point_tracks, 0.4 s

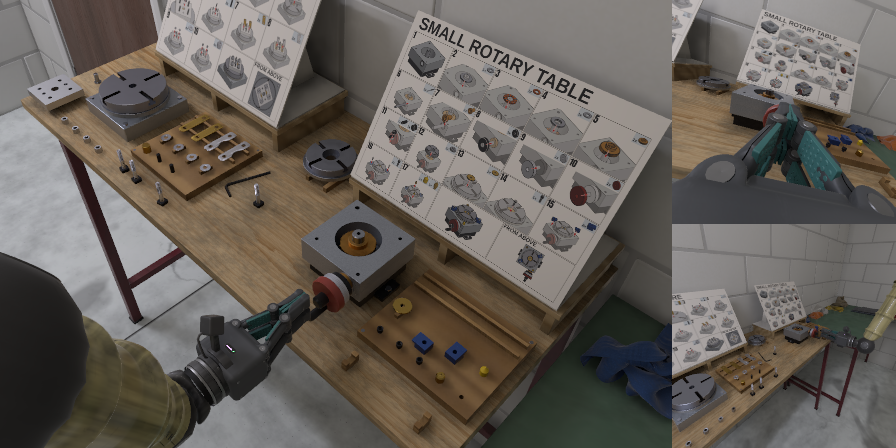R -54 121 872, 70 -51 50, 71 51 -49, 0. Base. Camera 1650, 0 -70 -71
0: (230.3, 360.6, 0.812)
1: (292.0, 304.3, 0.877)
2: (301.6, 312.3, 0.867)
base: (0.000, 0.000, 0.000)

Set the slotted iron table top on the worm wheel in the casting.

0: (228.9, 361.7, 0.811)
1: (290.8, 305.3, 0.876)
2: (300.4, 313.4, 0.866)
